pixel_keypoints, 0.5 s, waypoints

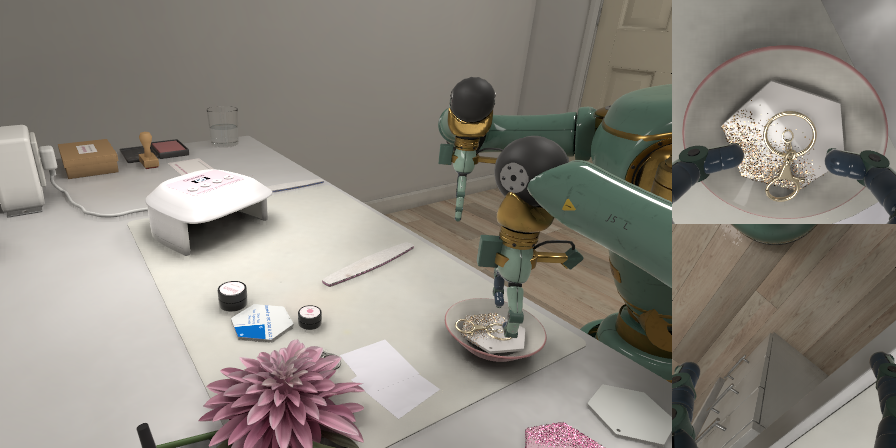R 205 -33 815, -1 91 42, -24 40 -88, 83, tips 0 -50 96, 0 49 97. L 184 106 539, -2 91 41, -12 41 -90, 36, tips 0 24 84, 0 -23 85. Camera 350, 2 -91 -41

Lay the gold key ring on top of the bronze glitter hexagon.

R630364500 L697430448682615445669568461t500503500i500496500
